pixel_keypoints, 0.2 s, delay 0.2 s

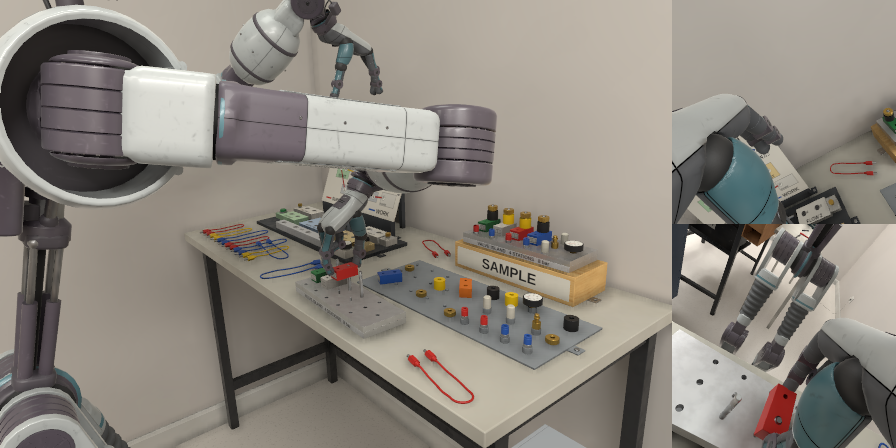R 17 93 1168, 7 96 29, -85 20 -48, 33, tips 21 22 153, 21 94 155, 8 56 79. L 53 -348 1306, 7 96 29, -78 23 -58, 119, tips 22 14 152, 30 -130 154, 6 -130 154. Camera 1372, -7 -96 -29

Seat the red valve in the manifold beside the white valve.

R504500506514570503499576509t502521496i503478496m500500500 L517226500
